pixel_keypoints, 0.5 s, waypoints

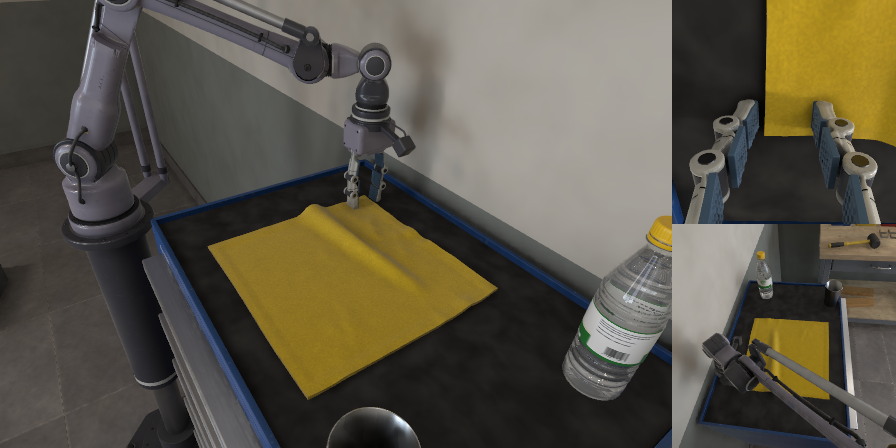R 53 -55 800, -3 83 56, -82 29 -48, 41. Camera 424, 2 -83 -56

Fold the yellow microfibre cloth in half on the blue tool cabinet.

R534365503538452498517460505
